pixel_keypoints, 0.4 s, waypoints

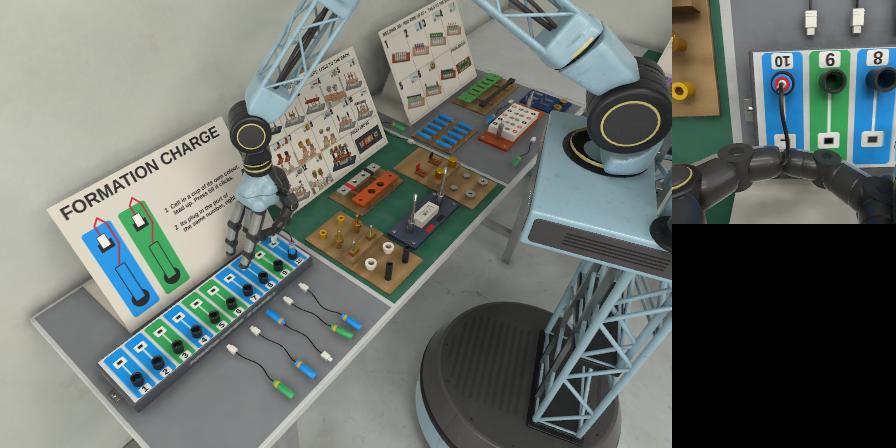R -145 19 1176, 9 76 64, -71 50 -49, 0, tips 0 -13 159, 30 106 172, 0 7 160, -30 100 174. Base. Camera 915, 1 -71 -70

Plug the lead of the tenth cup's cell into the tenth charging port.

R427450500t500504498i500505496m500494497r500500500
